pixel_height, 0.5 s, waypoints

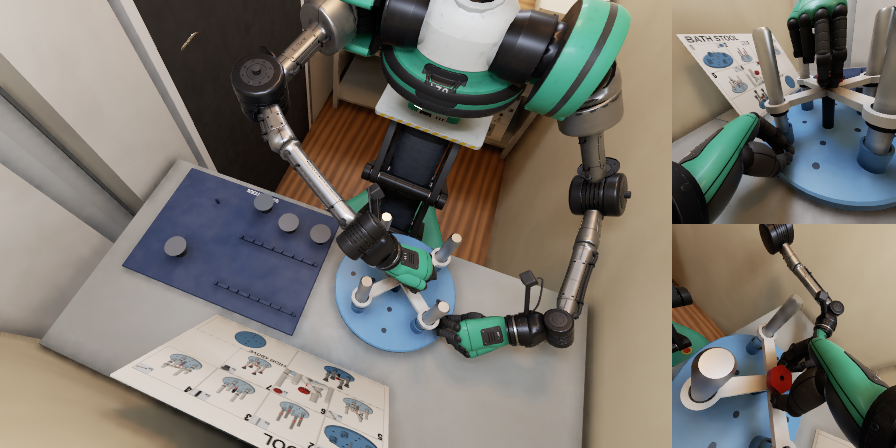R 160 672 225, 2 100 0, 99 -2 -11, 37, tips 13 20 124, 24 72 126, 7 71 125, -10 40 59, -21 40 53. L 254 766 148, -44 83 35, 87 29 40, 0, tips 16 -45 123, 23 -51 125, 6 -48 123, -10 -43 56, -22 -42 51. Base. Camera 804, 2 89 45, 100 -2 0

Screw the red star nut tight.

R405272131503590499485t504514498i499491498m499494499r499502498l500502498 L439319032501500500500t502484493i498509496m499506498r500500500l500500500 B500500500
